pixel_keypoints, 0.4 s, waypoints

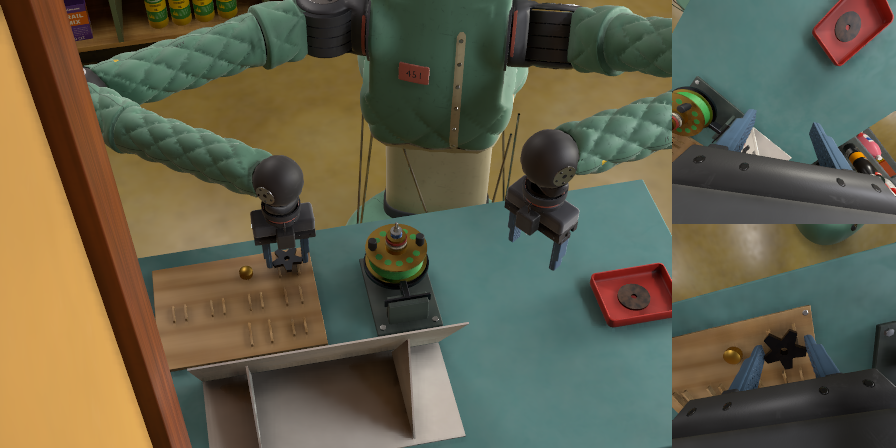R -92 63 1918, 4 66 75, 98 -15 9, 56. L 329 39 1695, 4 66 75, 68 53 -50, 75. Camera 1514, -4 -66 -75

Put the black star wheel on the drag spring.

R450442465437515466472505467 L705460500719557500674511500
